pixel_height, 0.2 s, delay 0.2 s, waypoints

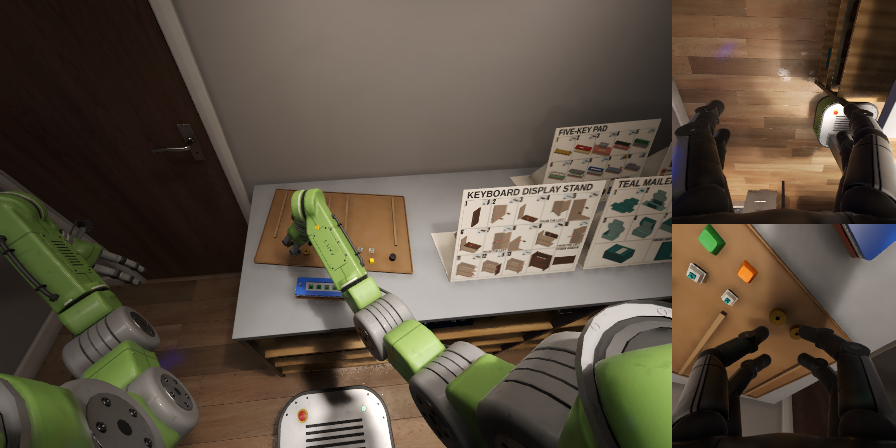R -111 695 462, -20 96 22, -75 0 -66, 32, tips 19 -24 147, 18 24 147, -18 24 147, -18 -24 147. L -583 604 292, 0 100 0, 100 0 10, 126, tips 18 74 147, 18 -74 147, -18 -74 147, -18 74 147. Base. Head -6 52. Camera 763, 0 79 61, 100 0 0

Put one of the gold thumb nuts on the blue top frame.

R289241053503499503500t500499500i500500500m500500500r500500500 L107277160500500500500 B500500500 E496499
